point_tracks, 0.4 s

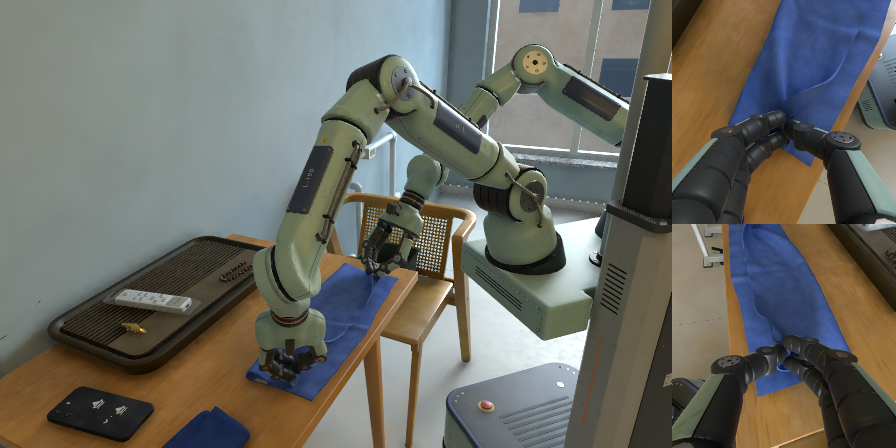R 100 113 1207, -47 88 -11, -71 -30 63, 0, tips 0 -7 177, 15 8 178, -15 10 179. L -80 257 895, -4 68 73, 100 -1 7, 0, tips 0 10 177, 15 -7 178, -15 -7 178. Camera 1384, -4 -91 -41
0: (397.9, 226.0, 1.219)
1: (378.9, 270.4, 1.200)
2: (372.7, 267.4, 1.213)
3: (0.000, -0.007, 0.177)
4: (0.015, 0.008, 0.178)
5: (-0.015, 0.010, 0.179)
10: (289.6, 330.0, 0.807)
11: (296.7, 364.1, 0.895)
12: (285.6, 364.5, 0.894)
13: (0.000, 0.010, 0.177)
14: (0.015, -0.007, 0.178)
15: (-0.015, -0.007, 0.178)

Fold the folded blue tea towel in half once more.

0: (392.7, 221.4, 1.202)
1: (380.8, 269.2, 1.201)
2: (373.2, 266.4, 1.208)
3: (0.000, 0.009, 0.169)
4: (0.015, -0.005, 0.173)
5: (-0.015, -0.003, 0.173)
10: (293.7, 327.3, 0.805)
11: (297.9, 364.4, 0.890)
12: (287.7, 360.6, 0.894)
13: (0.000, -0.010, 0.167)
14: (0.015, 0.008, 0.171)
15: (-0.015, 0.008, 0.170)
